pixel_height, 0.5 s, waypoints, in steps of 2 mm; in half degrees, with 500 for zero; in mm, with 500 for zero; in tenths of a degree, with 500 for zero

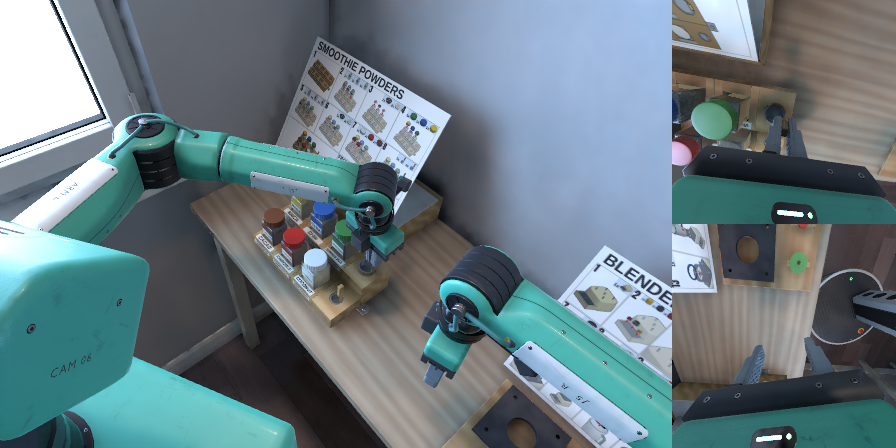R 174 623 275, 0 100 0, -58 0 -82, 59. L 92 698 524, 9 99 8, 64 0 -77, 8. Base. Camera 1624, 2 75 66, 100 -2 0

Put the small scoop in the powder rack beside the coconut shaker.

R441360500 L373259459500500500498 B500500500
